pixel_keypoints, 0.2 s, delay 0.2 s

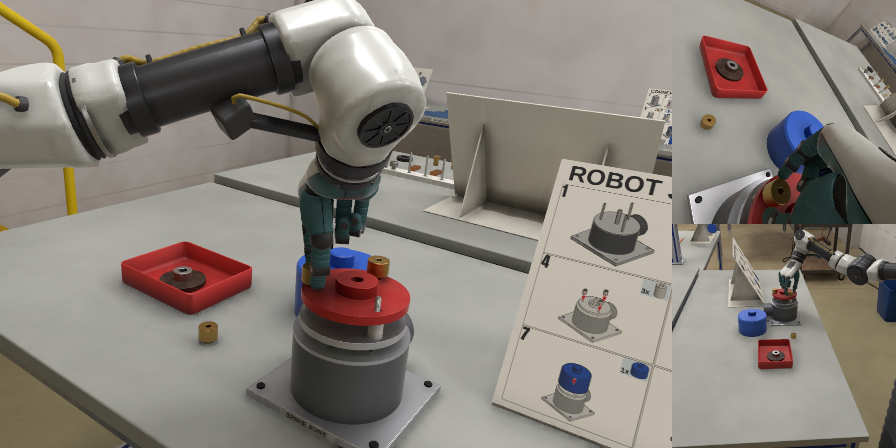R -22 46 570, -8 94 34, -15 -35 93, 18, tips 15 24 124, 15 70 126, 6 43 74, -10 40 66, -21 39 59. Base. Camera 387, 8 -94 -33

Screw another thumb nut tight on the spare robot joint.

R486398499480575501476556494t501500501i500500500m500500500r500500500l500500500
